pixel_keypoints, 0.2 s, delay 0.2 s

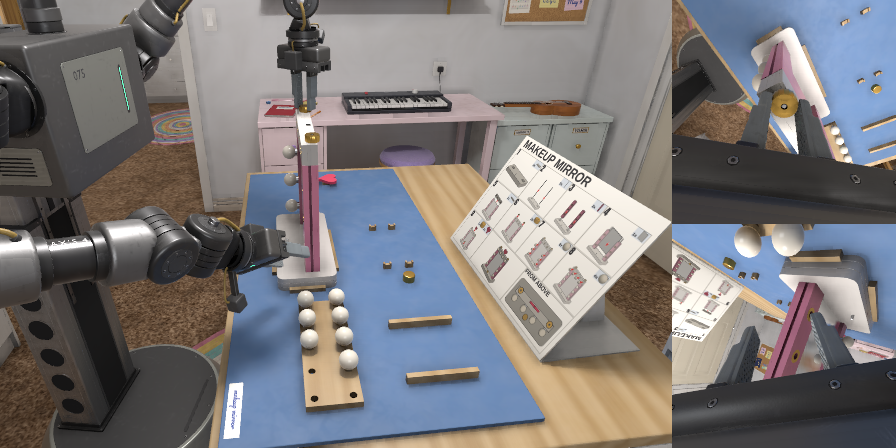R -85 61 838, 55 14 82, -81 32 49, 54. L -69 -269 1010, 0 88 48, 83 27 -50, 25. Base. Camera 1386, 0 -88 -48

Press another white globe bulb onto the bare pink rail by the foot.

R450592395504618415465615410 L466234501472320507465319494 B500500500
